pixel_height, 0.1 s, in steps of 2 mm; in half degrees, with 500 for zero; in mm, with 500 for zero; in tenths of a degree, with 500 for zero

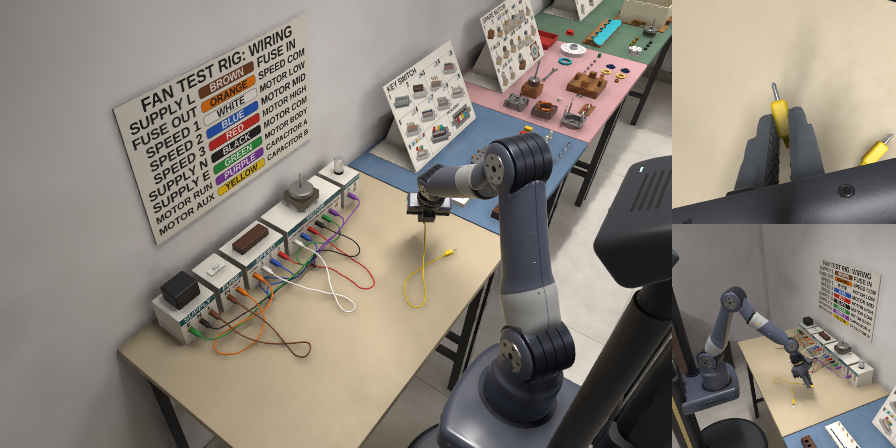R 241 1018 1118, 3 90 44, 100 0 -7, 11. Base. Camera 1906, 0 68 73, 100 0 0

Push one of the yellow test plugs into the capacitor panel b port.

R405203447500462500489 B500500500
